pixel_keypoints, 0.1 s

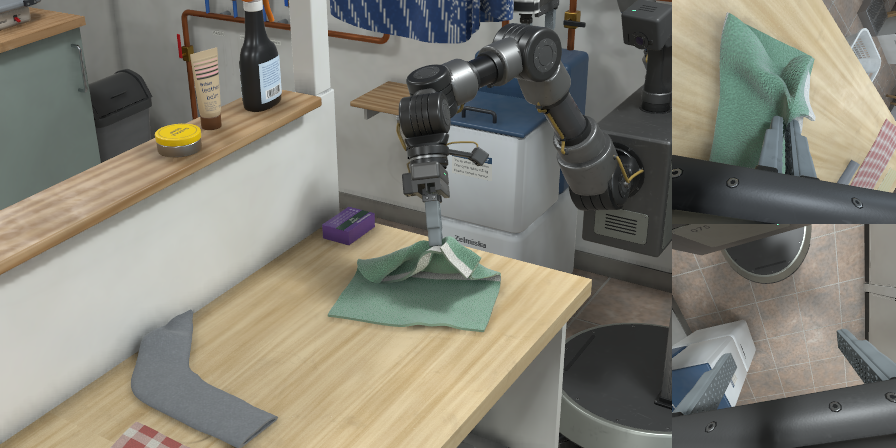R 453 -407 2292, 4 89 44, -57 39 -73, 110. L 164 25 1683, 8 99 -11, -24 -9 -97, 5. Camera 879, -4 -90 -44

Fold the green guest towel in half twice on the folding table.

R702151500711218500687240500 L599416502597520498598524495
